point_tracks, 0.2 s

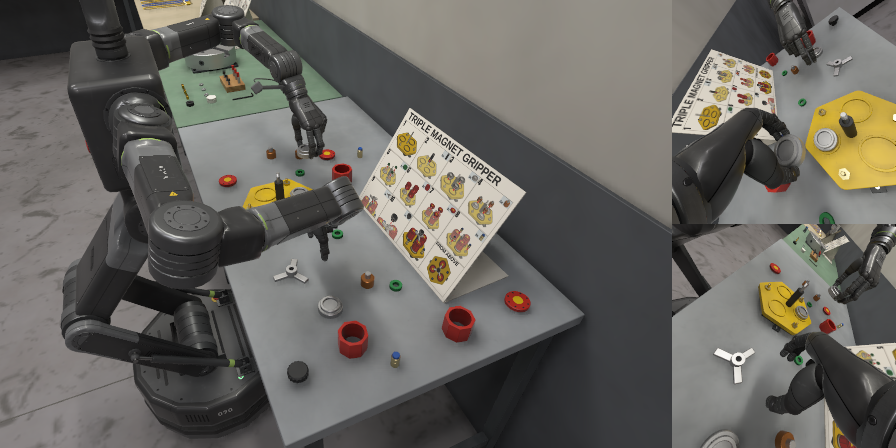R -39 45 1001, 1 76 65, -32 -61 72, 66, tips 15 6 124, 23 87 125, 6 88 125, -10 40 66, -22 39 59. L -80 -208 1204, 0 76 65, -62 -51 60, 48, tips 15 -15 124, 24 -78 125, 6 -78 125, -10 -43 56, -22 -42 51. Base. Camera 1597, 0 -76 -65
0: (316.2, 201.0, 0.923)
1: (323.7, 254.9, 0.970)
2: (312.6, 230.7, 1.032)
3: (0.015, 0.006, 0.124)
4: (0.023, 0.087, 0.125)
5: (0.006, 0.088, 0.125)
6: (-0.010, 0.040, 0.066)
7: (-0.022, 0.039, 0.059)
10: (303.9, 107.1, 1.126)
11: (299.0, 142.8, 1.224)
12: (313.2, 152.7, 1.183)
13: (0.015, -0.015, 0.124)
14: (0.024, -0.078, 0.125)
15: (0.006, -0.078, 0.125)
16: (-0.010, -0.043, 0.056)
17: (-0.022, -0.042, 0.051)
base: (0.000, 0.000, 0.000)

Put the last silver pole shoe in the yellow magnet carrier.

0: (320.7, 214.7, 0.895)
1: (328.5, 269.3, 0.943)
2: (315.8, 243.6, 1.004)
7: (-0.021, 0.039, 0.059)
10: (292.7, 113.3, 1.082)
11: (290.8, 150.5, 1.177)
12: (300.4, 159.4, 1.143)
13: (0.016, -0.042, 0.118)
14: (0.022, -0.064, 0.123)
15: (0.006, -0.065, 0.122)
17: (-0.021, -0.041, 0.051)
